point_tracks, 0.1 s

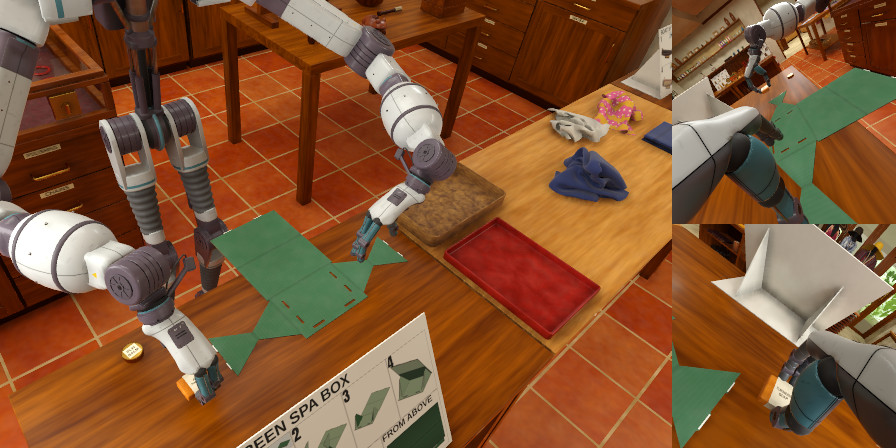R -271 304 973, -10 73 67, 71 53 -47, 41, tips 21 25 153, 30 86 155, 6 86 154. L 103 44 1262, -17 76 62, 70 -35 62, 119, tips 22 14 152, 30 -130 154, 6 -130 154. Base. Camera 968, 9 -73 -68
0: (191.3, 342.5, 0.892)
1: (188.6, 366.9, 0.987)
2: (206.5, 387.7, 0.959)
3: (0.021, 0.025, 0.153)
4: (0.030, 0.086, 0.155)
5: (0.006, 0.086, 0.154)
10: (386.4, 203.4, 1.188)
11: (392.4, 230.6, 1.306)
12: (357.1, 250.9, 1.219)
13: (0.022, 0.014, 0.152)
14: (0.030, -0.130, 0.154)
15: (0.006, -0.130, 0.154)
base: (0.000, 0.000, 0.000)

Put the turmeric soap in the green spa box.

0: (213.7, 324.5, 0.922)
1: (209.0, 353.8, 1.011)
2: (226.9, 364.6, 0.997)
3: (0.023, 0.041, 0.151)
4: (0.030, 0.074, 0.153)
5: (0.006, 0.082, 0.153)
10: (386.4, 203.8, 1.189)
11: (392.2, 230.9, 1.307)
12: (357.0, 251.1, 1.220)
13: (0.022, 0.013, 0.152)
